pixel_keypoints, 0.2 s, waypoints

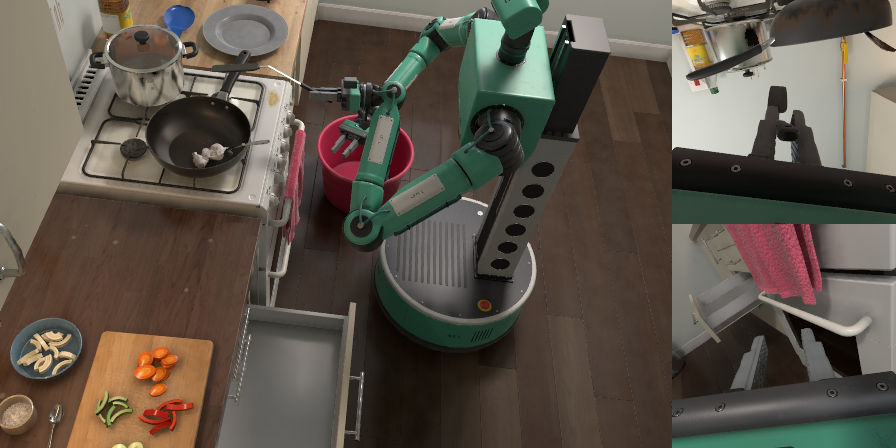R 13 -241 2321, -58 71 -40, -79 -37 49, 36. L -59 -346 1847, -100 -3 -4, 1 52 -85, 14. Camera 2291, 8 -62 -78

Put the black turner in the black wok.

R523356500510395500496387500 L517292486471292487471292482
